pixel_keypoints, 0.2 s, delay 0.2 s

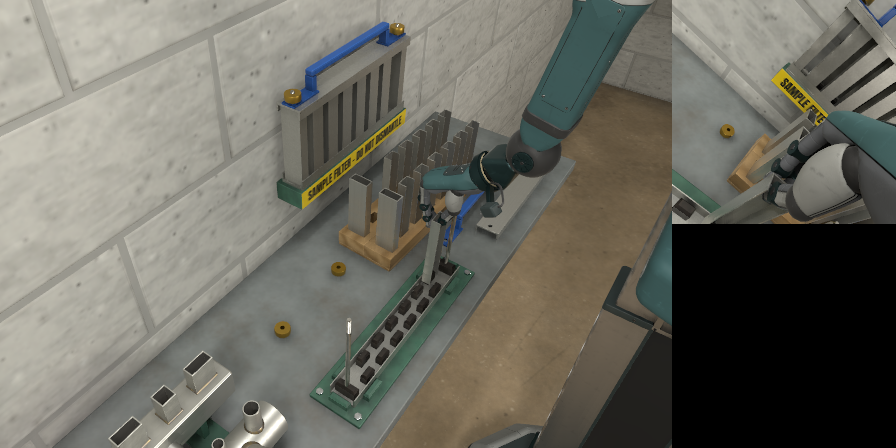R 174 -7 1012, -6 69 72, -79 -47 39, 0, tips 17 40 124, 23 50 125, 4 52 125. Base. Camera 844, 0 -74 -67

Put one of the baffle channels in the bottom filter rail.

R609421505t505524489i496483492m500494497 B500500500
